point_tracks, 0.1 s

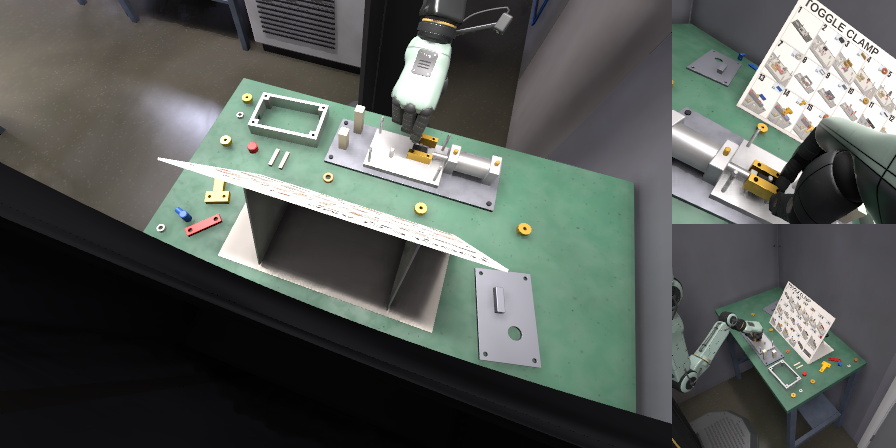R 166 -190 651, 6 45 89, -45 81 -38, 0, tips 20 46 148, 22 68 149, 8 54 76, -14 52 67. Base. Camera 1405, -1 -40 -92
0: (427.9, 80.8, 0.545)
1: (417.8, 127.3, 0.655)
2: (414.4, 134.1, 0.648)
3: (0.020, 0.046, 0.148)
4: (0.022, 0.068, 0.149)
5: (0.008, 0.054, 0.076)
6: (-0.014, 0.052, 0.067)
base: (0.000, 0.000, 0.000)

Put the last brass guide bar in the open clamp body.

0: (427.7, 81.3, 0.546)
1: (417.7, 127.6, 0.656)
2: (414.3, 134.4, 0.648)
3: (0.025, 0.067, 0.139)
4: (0.026, 0.047, 0.140)
